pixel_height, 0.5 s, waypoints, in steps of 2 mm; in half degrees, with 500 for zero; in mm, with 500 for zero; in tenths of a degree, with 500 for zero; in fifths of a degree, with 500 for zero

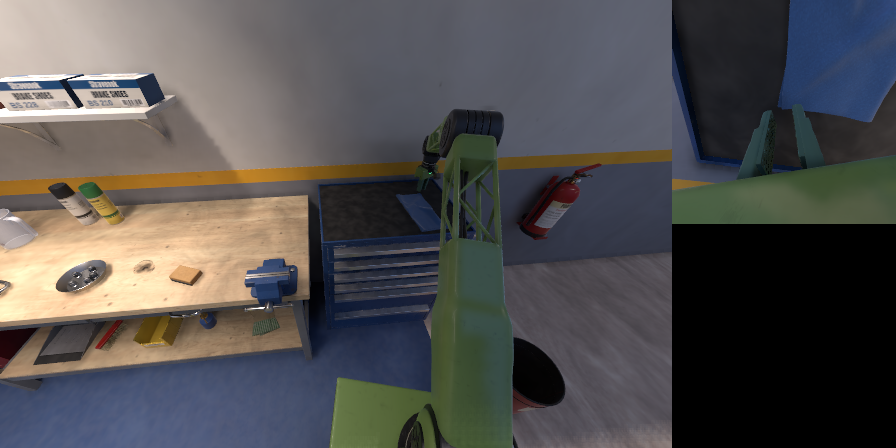R 452 665 1009, 0 100 0, -85 0 -53, 23. Base. Head 8 42. Camera 1652, 0 67 74, 100 0 0

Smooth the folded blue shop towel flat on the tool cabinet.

R423183514499522499519 B500500500 E501500
